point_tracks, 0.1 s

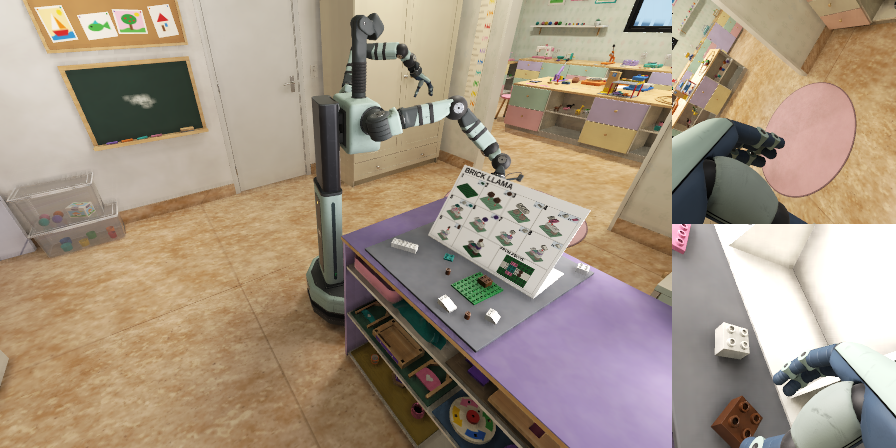R 635 -51 1289, 3 84 55, -46 50 -73, 48, tips 13 8 105, 20 69 105, 5 70 105, -9 33 55. L 485 -717 1751, 3 84 55, -96 17 -22, 81, tips 13 10 103, 18 -89 104, 3 -89 105, -11 -90 102. Base. Camera 752, -3 -84 -55
0: (498.0, 183.9, 1.223)
1: (491.3, 206.6, 1.314)
2: (489.5, 214.4, 1.263)
3: (0.013, 0.008, 0.105)
4: (0.020, 0.069, 0.105)
5: (0.005, 0.070, 0.105)
6: (-0.009, 0.033, 0.055)
10: (425.1, 70.0, 1.685)
11: (414.1, 94.5, 1.740)
12: (430.4, 93.0, 1.762)
13: (0.013, 0.010, 0.103)
14: (0.018, -0.089, 0.104)
15: (0.003, -0.089, 0.105)
16: (-0.011, -0.090, 0.102)
base: (0.000, 0.000, 0.000)

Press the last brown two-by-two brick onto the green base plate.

0: (497.9, 184.3, 1.224)
1: (491.2, 206.9, 1.315)
2: (489.5, 214.8, 1.265)
3: (0.013, 0.009, 0.105)
4: (0.020, 0.070, 0.105)
10: (425.1, 70.0, 1.685)
11: (414.1, 94.6, 1.740)
12: (430.4, 93.0, 1.762)
